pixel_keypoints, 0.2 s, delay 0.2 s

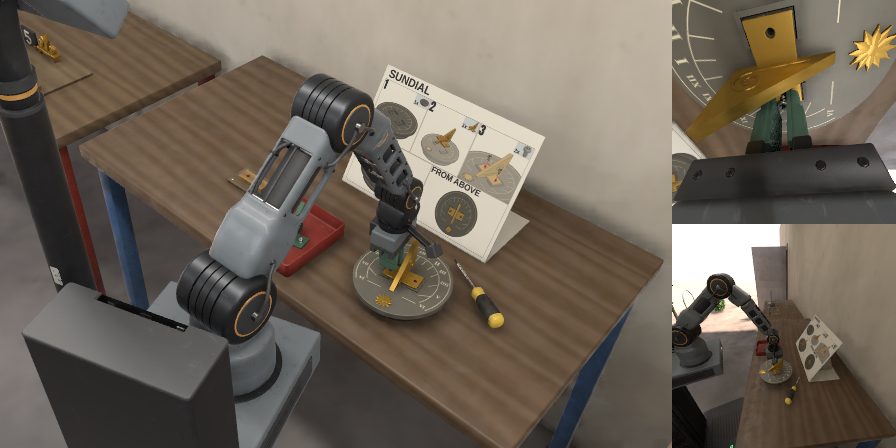R 113 74 1516, -3 74 67, -54 55 -64, 10. Base. Camera 1982, 3 -74 -67

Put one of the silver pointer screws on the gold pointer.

R557489502556548501550558503 B500500500
